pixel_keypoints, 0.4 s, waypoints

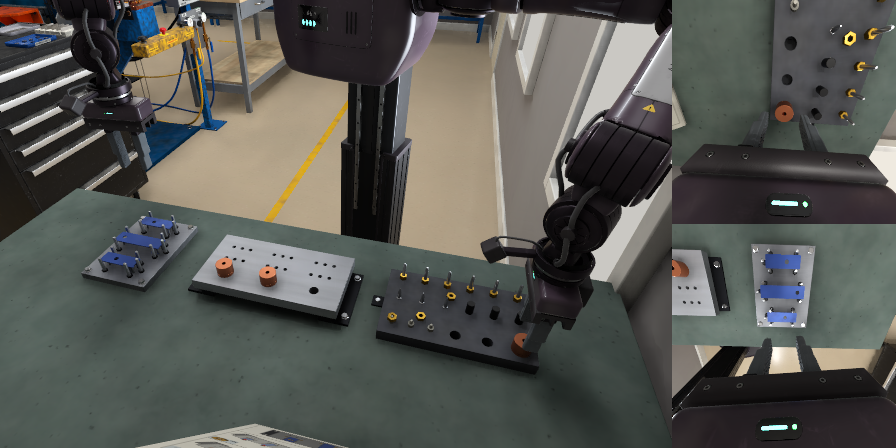R -387 -121 788, 0 79 62, -99 -10 13, 34. L 289 156 609, 0 79 62, 27 -59 76, 44. Base. Camera 571, 0 -79 -61

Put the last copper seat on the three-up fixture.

R279314500 L710596539684651533688702535 B500500500
